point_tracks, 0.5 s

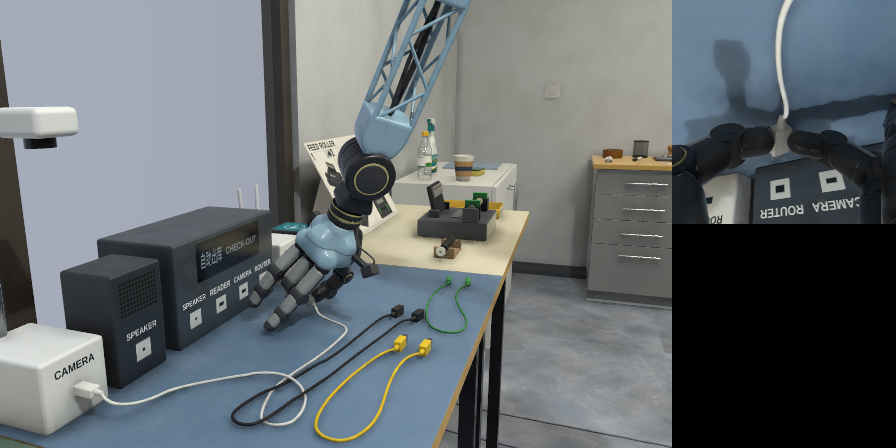R -51 137 1046, -36 82 45, -71 7 -70, 10, tips 0 -20 158, 30 101 174, 0 13 159, -30 95 177. Camera 382, -1 -98 -21
0: (330.0, 245.9, 0.992)
1: (312.6, 297.8, 1.056)
2: (300.2, 300.5, 1.036)
3: (0.000, -0.020, 0.158)
4: (0.030, 0.101, 0.174)
5: (0.000, 0.013, 0.159)
6: (-0.030, 0.095, 0.177)

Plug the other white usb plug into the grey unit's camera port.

0: (333.0, 243.2, 1.010)
1: (308.0, 298.5, 1.055)
2: (302.0, 300.4, 1.037)
3: (0.000, -0.012, 0.155)
4: (0.030, 0.108, 0.170)
5: (0.000, -0.002, 0.151)
6: (-0.030, 0.094, 0.177)
